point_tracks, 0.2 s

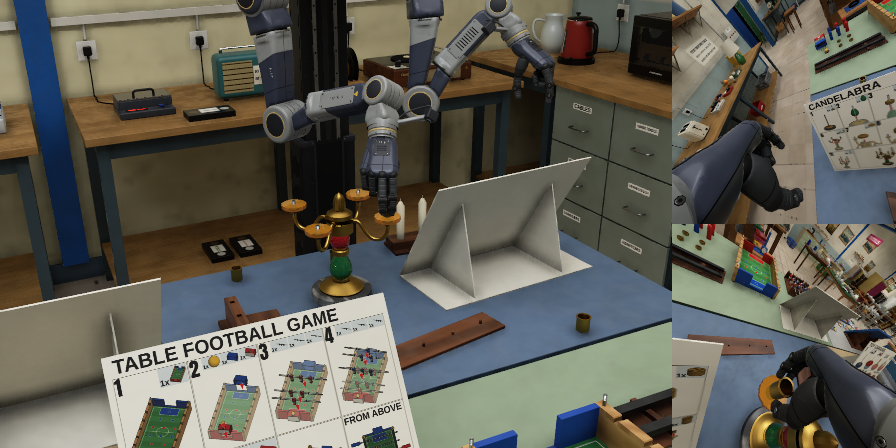R 108 -39 1572, 2 92 39, -11 39 -91, 31, tips 14 24 124, 24 70 125, 6 70 125, -10 41 58, -22 40 53. L 486 -314 1853, 3 92 38, -77 -22 59, 43, tips 15 -7 124, 15 -87 126, 6 -44 74, -10 -40 66, -21 -39 60. Base. Camera 811, -3 -92 -39
0: (387.0, 149.1, 1.525)
1: (387.5, 199.6, 1.595)
2: (386.3, 208.7, 1.548)
3: (0.014, 0.024, 0.124)
4: (0.024, 0.070, 0.125)
5: (0.006, 0.070, 0.125)
6: (-0.010, 0.041, 0.058)
7: (-0.022, 0.040, 0.053)
10: (536.0, 45.8, 1.807)
11: (520.6, 93.7, 1.872)
12: (544.4, 96.8, 1.835)
13: (0.015, -0.007, 0.124)
14: (0.015, -0.087, 0.126)
15: (0.006, -0.044, 0.074)
16: (-0.010, -0.040, 0.066)
17: (-0.021, -0.039, 0.060)
base: (0.000, 0.000, 0.000)

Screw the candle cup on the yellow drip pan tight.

0: (386.8, 149.2, 1.524)
1: (382.2, 200.3, 1.592)
2: (391.9, 208.5, 1.548)
3: (0.015, 0.024, 0.124)
4: (0.025, 0.070, 0.125)
5: (0.006, 0.070, 0.126)
6: (-0.010, 0.040, 0.063)
7: (-0.021, 0.040, 0.056)
10: (535.9, 45.8, 1.807)
11: (520.7, 93.7, 1.871)
12: (544.4, 96.8, 1.834)
